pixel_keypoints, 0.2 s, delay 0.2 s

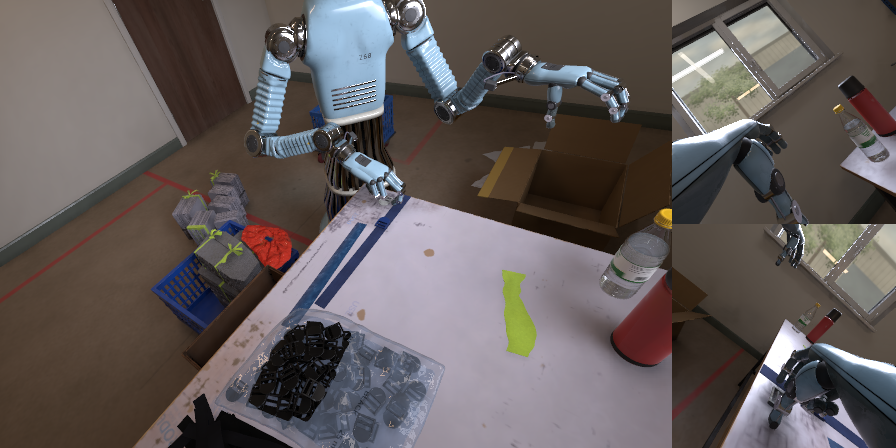R 149 -83 1008, 21 73 65, 77 28 -57, 50, tips 16 55 128, 26 122 127, 7 122 127, -10 63 72, -20 61 62. L 561 -241 767, 41 83 38, -53 -13 84, 108, tips 16 -23 126, 25 -155 127, 6 -155 127, -11 -156 122, -28 -156 103. Camera 1404, -15 -70 -70

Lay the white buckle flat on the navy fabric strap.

R543408502539455499556462505t500505500i500494500m500494500r500500499l500500500 L735263500
